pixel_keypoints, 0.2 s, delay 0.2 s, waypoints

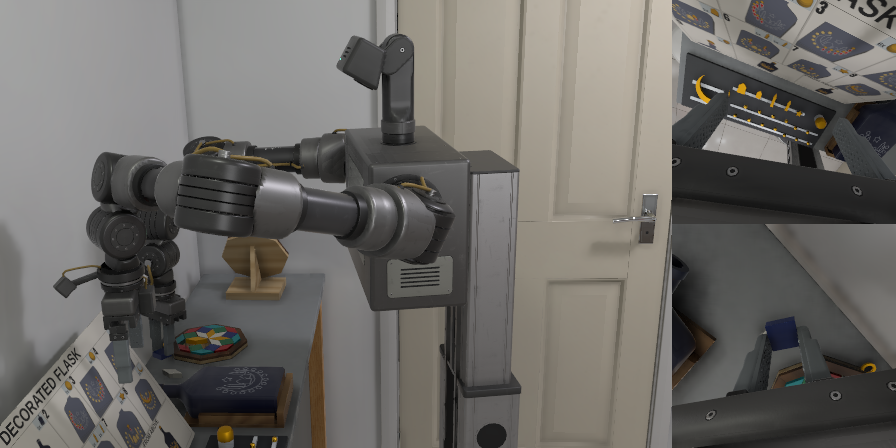R -382 272 1685, -1 97 25, -81 -15 57, 28. L -323 209 1202, 3 96 29, -10 -29 95, 110. Base. Camera 814, -3 -96 -29

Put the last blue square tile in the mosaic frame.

R338590537346667536332662532 L287592500 B500500499
